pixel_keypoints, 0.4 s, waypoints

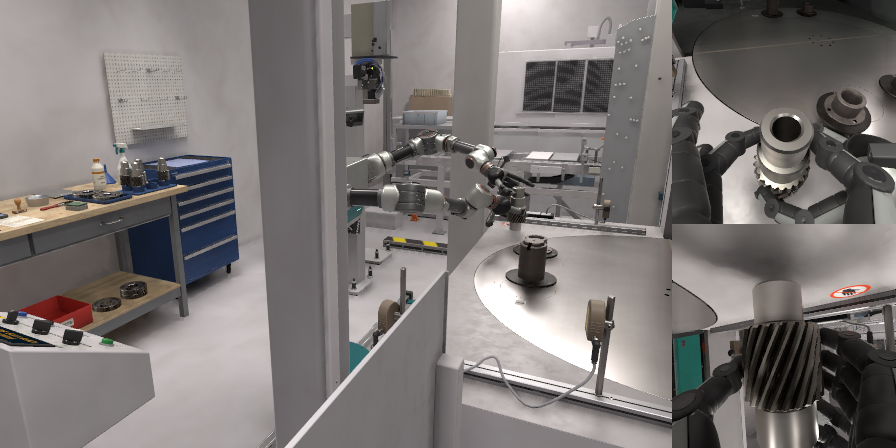R 727 -47 2030, 80 26 54, -50 -23 84, 65, tips 0 -43 145, 23 39 146, 0 40 146, -23 37 147. L 728 -128 2013, 56 62 -55, -78 18 -60, 39, tips 0 30 144, 23 -81 144, 0 -26 146, -23 -79 145. Base. Camera 608, -2 -96 -27

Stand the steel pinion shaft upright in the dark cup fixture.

R661454476687470479673465474t500525495i500485498m500485498r500485498 L658411479678437480684435476t500477492i500500500m500534485r500500500 B500500500
